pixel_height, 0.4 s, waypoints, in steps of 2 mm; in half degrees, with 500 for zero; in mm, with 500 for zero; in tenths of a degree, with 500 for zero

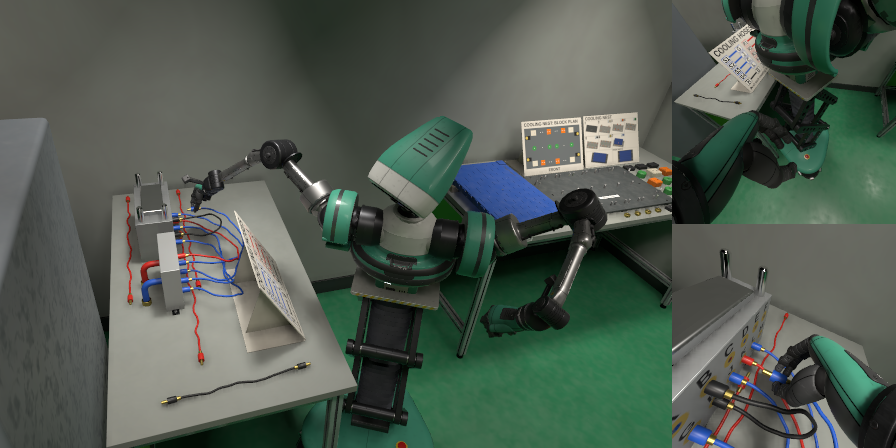R -476 1100 1680, -31 95 -6, -33 -5 94, 13, tips 16 32 125, 24 60 126, 6 61 125, -10 43 56, -22 42 51. L 518 950 953, 27 92 30, 86 -9 -50, 29, tips 15 -25 124, 24 -69 125, 7 -68 125, -10 -40 66, -21 -39 60. Base. Camera 2093, 4 56 83, 100 -8 0

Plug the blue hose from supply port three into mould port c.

R191207495500499500487t502514496i499493498m500494498r500500500l501499501 L501328571500500500501t500500500i500500500m500499500r500500500l500499499 B500500500
